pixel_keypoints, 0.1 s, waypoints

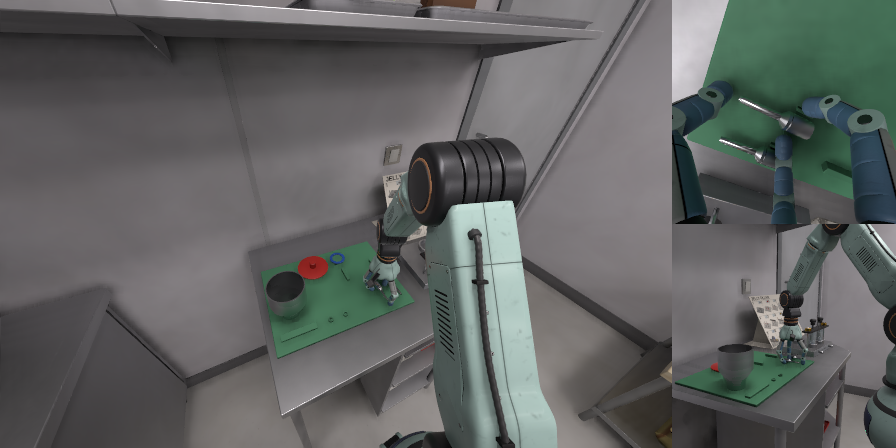R 153 221 770, 0 80 60, -40 -55 73, 60, tips 0 -58 147, 24 14 147, -24 14 147. Base. Camera 665, 0 -80 -60

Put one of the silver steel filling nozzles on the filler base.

R548558499549606504538582494t500502500i497497501m503499501
